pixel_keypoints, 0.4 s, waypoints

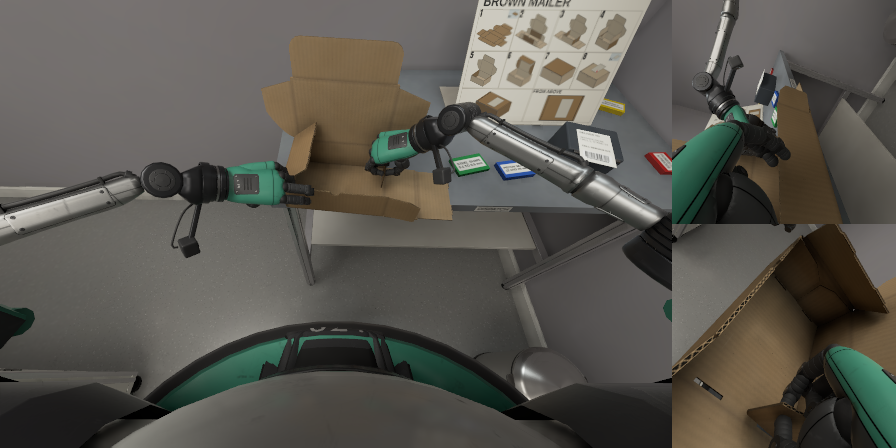R 113 -124 626, 2 29 96, -99 -12 6, 0, tips 17 35 106, 20 49 107, 7 45 59, -10 43 56, -22 42 51. L -100 -54 528, 29 0 96, -96 4 28, 68, tips 15 -6 124, 24 -89 126, 6 -90 125, -9 -40 66, -21 -39 60. Base. Head 0 57. Camera 516, 0 -50 -87

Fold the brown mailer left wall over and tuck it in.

R553391530548433523540432523t504520487i504484487m500500504r500500500l500500500 L387419489422436492456418449t500502500i500499500m500500500r500500500l500499500 B500500500
